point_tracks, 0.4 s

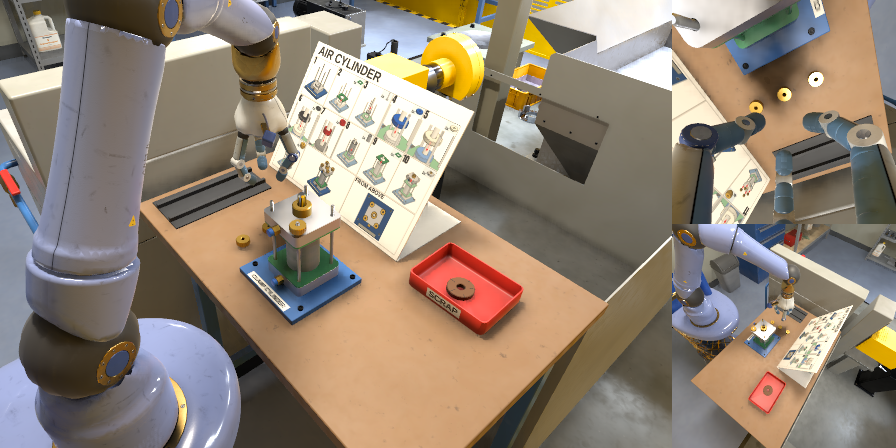R -129 -96 902, -3 78 63, -97 -18 19, 42, tips 0 -29 147, 25 15 147, -25 14 147. Base. Camera 646, 3 -77 -64
0: (259.3, 109.4, 0.827)
1: (280.0, 172.9, 0.897)
2: (248.1, 167.3, 0.908)
3: (0.000, -0.029, 0.147)
4: (0.025, 0.015, 0.147)
5: (-0.025, 0.014, 0.147)
base: (0.000, 0.000, 0.000)

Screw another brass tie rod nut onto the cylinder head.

0: (261.1, 138.6, 0.861)
1: (281.4, 195.6, 0.935)
2: (249.3, 193.3, 0.938)
